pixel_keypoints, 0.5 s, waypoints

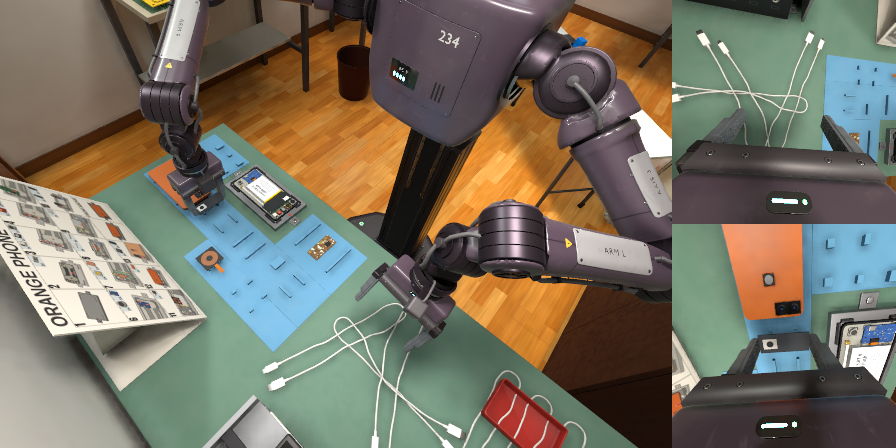R -317 -57 842, -6 56 83, 68 -59 44, 71. L 89 170 607, -43 64 63, -69 -69 23, 110. Base. Camera 719, 6 -55 -83

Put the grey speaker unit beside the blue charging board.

R383378519380445520407420514 L588587500 B500500500
